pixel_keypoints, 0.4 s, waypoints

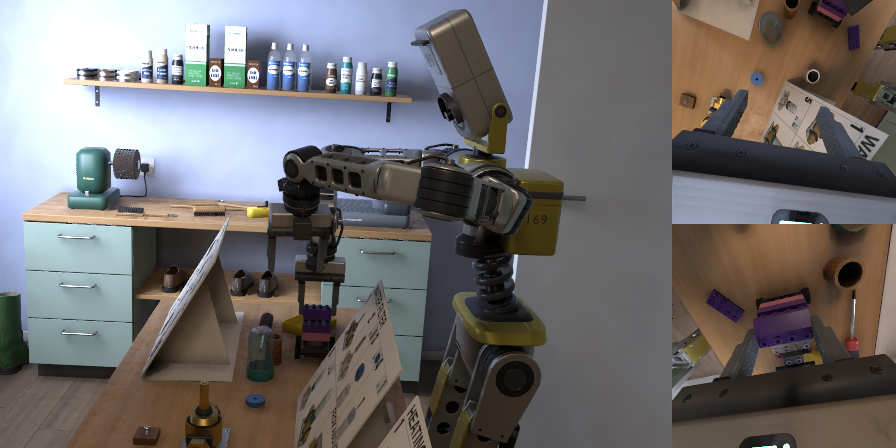R -42 194 1698, -6 97 23, -100 -6 -4, 62. L -77 78 1436, -10 88 46, 98 0 20, 84. Base. Camera 706, 6 -97 -23

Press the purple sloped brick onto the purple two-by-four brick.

R484553500497630500465627500 L464476500 B500500500
